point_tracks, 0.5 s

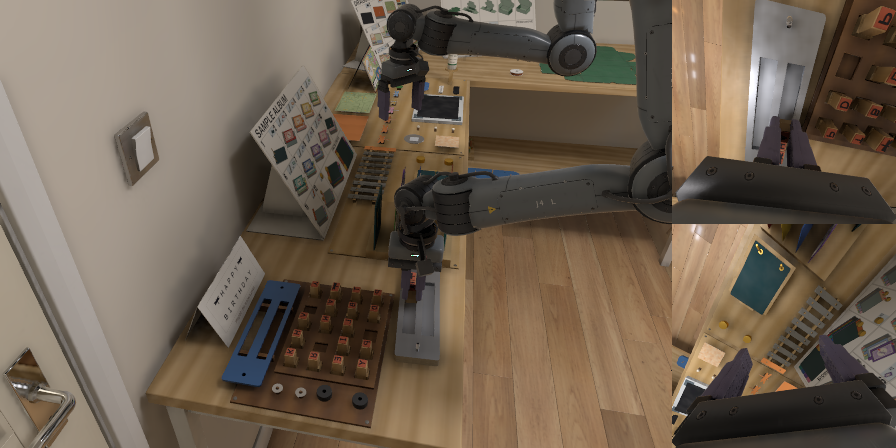R 160 -286 1296, 2 81 58, -83 34 -44, 94. L 146 128 997, 2 81 58, -99 -8 15, 15. Base. Camera 735, -2 -81 -58
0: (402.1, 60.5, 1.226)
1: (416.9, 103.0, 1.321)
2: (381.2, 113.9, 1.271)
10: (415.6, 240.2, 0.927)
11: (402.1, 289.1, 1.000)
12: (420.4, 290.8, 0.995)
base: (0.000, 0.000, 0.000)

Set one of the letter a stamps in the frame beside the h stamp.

0: (402.0, 60.4, 1.226)
1: (416.8, 102.9, 1.321)
2: (381.1, 113.8, 1.271)
10: (414.2, 240.9, 0.934)
11: (404.7, 289.8, 1.005)
12: (415.2, 290.8, 1.002)
